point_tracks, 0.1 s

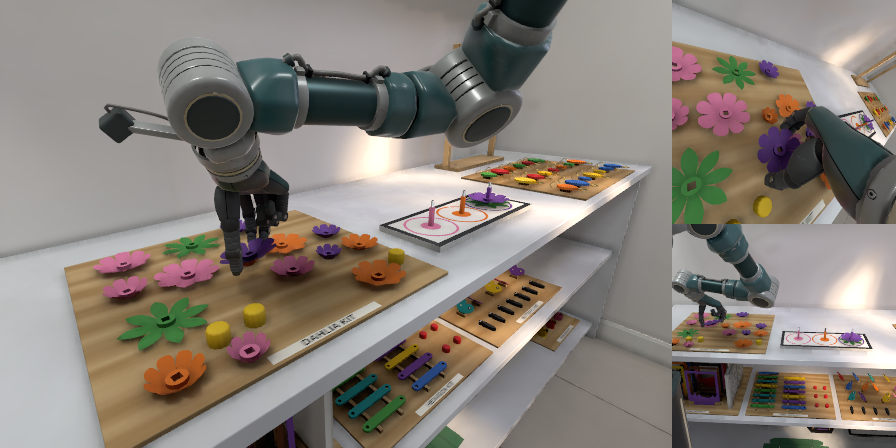R -118 33 469, 1 94 35, 8 -35 93, 72, tips 15 2 125, 24 90 126, 7 88 126, -10 41 61, -21 40 55. Base. Camera 261, -2 -94 -35
0: (238.0, 158.3, 0.427)
1: (235.5, 262.9, 0.426)
2: (257.4, 234.5, 0.512)
3: (0.015, 0.002, 0.125)
4: (0.024, 0.090, 0.126)
5: (0.007, 0.088, 0.126)
6: (-0.010, 0.041, 0.061)
7: (-0.021, 0.040, 0.055)
base: (0.000, 0.000, 0.000)

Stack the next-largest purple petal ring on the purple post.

0: (251.7, 151.7, 0.435)
1: (251.0, 251.9, 0.440)
2: (267.2, 229.6, 0.513)
3: (0.015, 0.005, 0.125)
4: (0.023, 0.087, 0.125)
6: (-0.010, 0.041, 0.060)
